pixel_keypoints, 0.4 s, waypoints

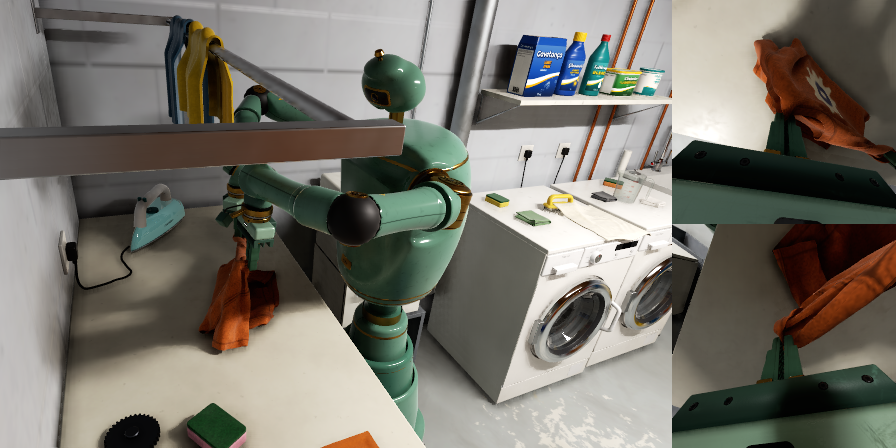R -284 25 1323, -9 90 43, -28 39 -88, 3. L -199 94 1059, -17 90 41, -51 -43 75, 2. Base. Camera 1638, 9 -89 -44

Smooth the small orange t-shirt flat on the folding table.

R414430492416487490413490496 L435453488433521491436526495 B500500500
